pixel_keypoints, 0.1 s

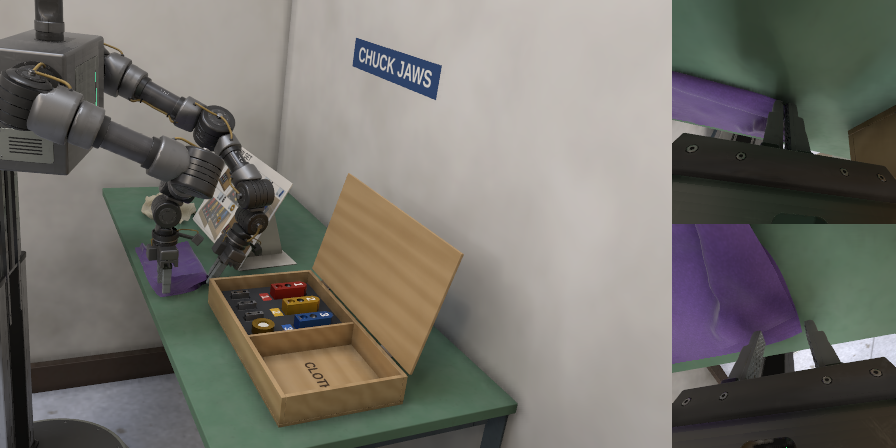R -460 159 1837, -12 93 36, 42 37 -83, 50. L -351 154 1919, -57 81 12, 41 41 -81, 4. Base. Camera 880, 12 -93 -35

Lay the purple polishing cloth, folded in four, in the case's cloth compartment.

R334527504328580503335597503 L398529500376585498373577502
